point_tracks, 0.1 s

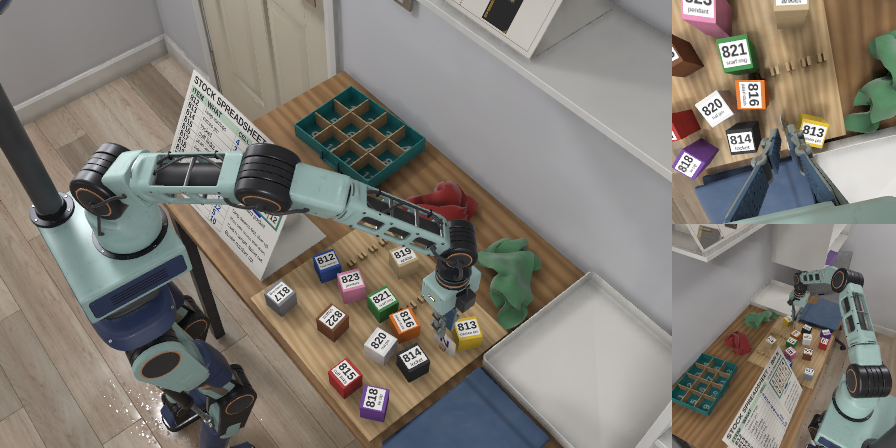R 219 203 1529, 3 60 80, 79 -51 34, 14. Base. Camera 2251, -4 -60 -80
0: (448.6, 292.4, 1.433)
1: (437.2, 328.3, 1.523)
2: (449.8, 319.0, 1.535)
base: (0.000, 0.000, 0.000)

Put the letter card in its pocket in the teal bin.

0: (448.0, 294.8, 1.440)
1: (436.7, 330.4, 1.530)
2: (449.2, 321.1, 1.542)
